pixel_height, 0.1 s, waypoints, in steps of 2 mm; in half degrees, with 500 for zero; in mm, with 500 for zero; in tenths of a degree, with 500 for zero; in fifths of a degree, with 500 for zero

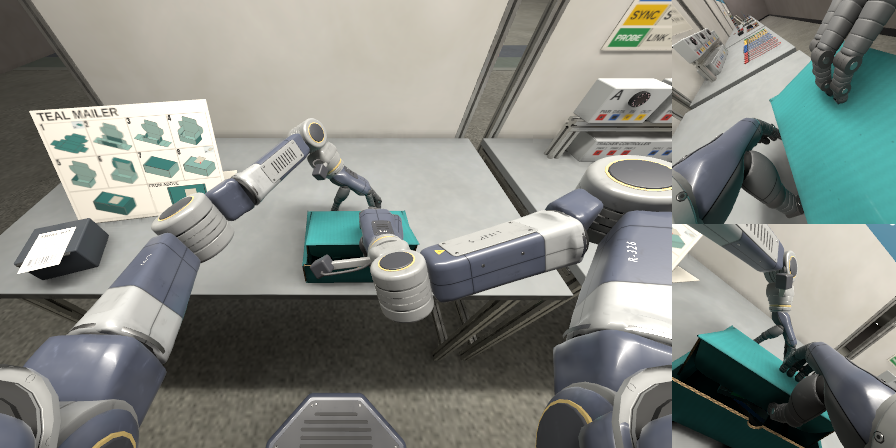R 65 424 327, 0 92 38, 0 -38 92, 48, tips 15 15 125, 21 77 125, 4 79 125, -13 77 121, -27 79 109. L 51 489 459, 1 98 -21, -100 0 -4, 96, tips 17 9 123, 21 -97 126, 4 -107 126, -13 -107 122, -28 -104 102. Base. Head 0 49. Camera 1400, 0 75 66, 100 0 0

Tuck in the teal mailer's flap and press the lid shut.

R365240486496500500485t501506499i500499499m500497500r500500500l500500500 L354214455500500500499t502500500i501499500m500500500r500501500l500501500 B500500500 E500500
